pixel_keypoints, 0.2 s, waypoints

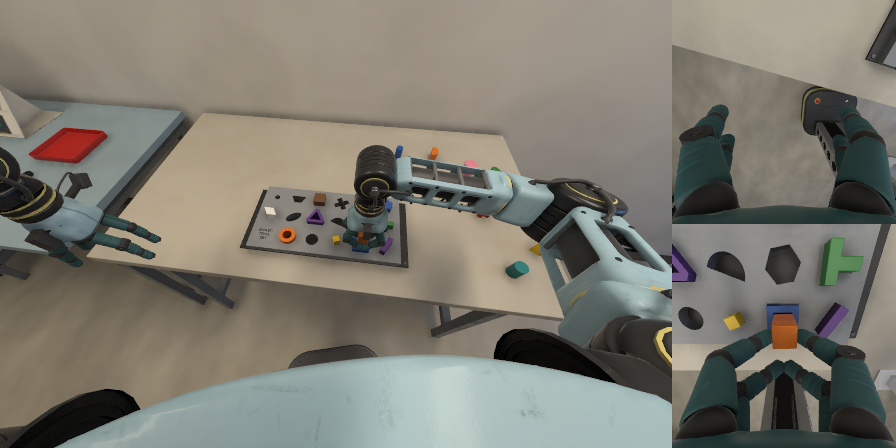R 66 39 550, 1 55 83, 99 9 -7, 20, tips 19 -17 130, 19 19 131, -19 6 127, -19 -7 127. L -436 51 442, 0 55 83, 99 -10 7, 112, tips 19 66 131, 19 -66 131, -19 -66 131, -19 66 131. Base. Camera 562, 0 -55 -83

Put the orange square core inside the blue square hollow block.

R528482518520524514530525515t500510496i500482493m500496498r500503498 L216483500 B499500500
